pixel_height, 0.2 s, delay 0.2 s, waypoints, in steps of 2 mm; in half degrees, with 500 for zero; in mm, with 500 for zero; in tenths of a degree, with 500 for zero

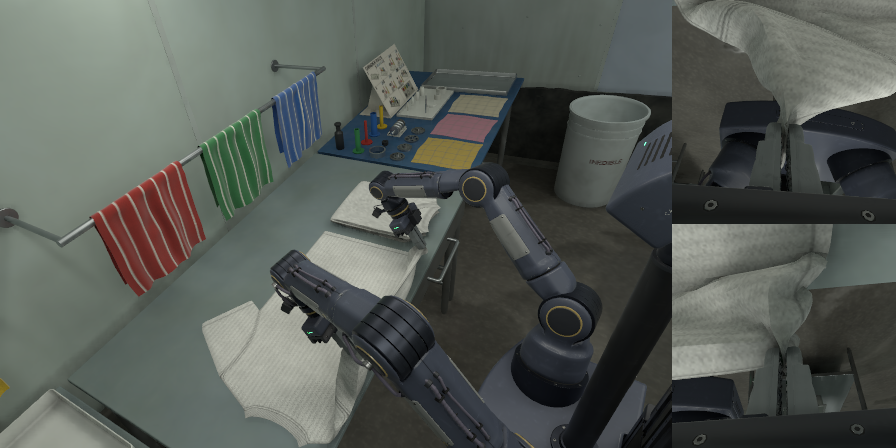R 171 853 957, 46 85 -26, 49 0 87, 4. L -49 766 540, 46 85 -25, 48 0 88, 4. Base. Camera 1772, -7 61 79, 99 11 0

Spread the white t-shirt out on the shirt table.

R421243459500500501497 L351346503500500501496 B499500500
